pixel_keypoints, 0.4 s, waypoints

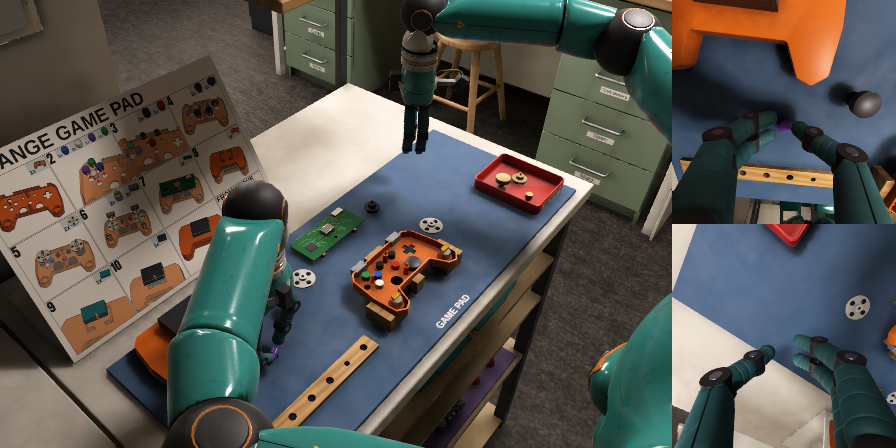R 136 -150 1109, 0 75 66, -2 66 -75, 19, tips 0 -19 146, 12 18 147, -12 17 147. L -91 165 852, 0 76 65, 61 -51 61, 16, tips 0 17 145, 12 -16 146, -12 -16 147. Base. Camera 720, 0 -75 -66

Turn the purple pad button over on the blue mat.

R580283500574364502575384498t500500500i500500500m500500500 L428579491446661491422681494t500500500i500499500m500500500 B500500500
